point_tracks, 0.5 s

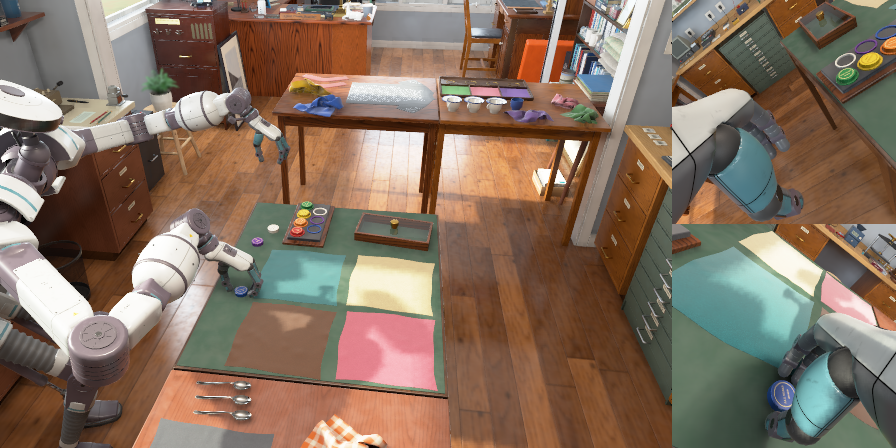R -286 191 1584, 0 84 55, 99 8 -13, 50, tips 21 23 153, 30 93 154, 6 92 154. L -258 -260 2082, 0 83 55, -99 -9 13, 54, tips 22 -21 154, 30 -95 155, 6 -96 154. Base. Camera 1849, 0 -84 -55
0: (235.7, 254.4, 1.518)
1: (228.7, 285.3, 1.588)
2: (251.0, 287.5, 1.579)
3: (0.021, 0.023, 0.153)
4: (0.030, 0.093, 0.154)
5: (0.006, 0.092, 0.154)
10: (267.7, 129.0, 2.016)
11: (260.6, 156.6, 2.087)
12: (278.9, 157.9, 2.078)
13: (0.022, -0.021, 0.154)
14: (0.030, -0.095, 0.155)
15: (0.006, -0.096, 0.154)
base: (0.000, 0.000, 0.000)

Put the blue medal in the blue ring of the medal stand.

0: (235.6, 254.3, 1.518)
1: (231.3, 285.5, 1.587)
2: (248.2, 287.2, 1.580)
3: (0.021, 0.033, 0.153)
4: (0.030, 0.085, 0.154)
5: (0.006, 0.084, 0.154)
15: (0.006, -0.095, 0.154)
